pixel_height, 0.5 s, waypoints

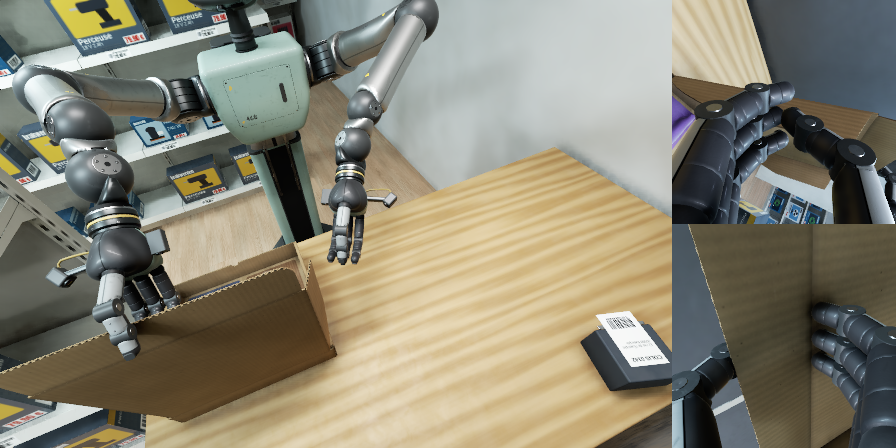R -291 355 145, 30 53 -79, -18 85 50, 46, tips 0 -33 145, 23 30 146, 0 30 146, -23 30 146. L -43 464 332, -15 42 -90, -7 -91 -41, 0, tips 0 6 144, 23 -2 145, 0 -7 147, -23 -2 145. Base. Camera 805, -9 74 66, 99 12 0

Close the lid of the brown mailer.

R145337446481499492484t500511498i500496500m500495500r500496500 L342254341500500500500t500495498i500500500m500506498r500500500 B500500500
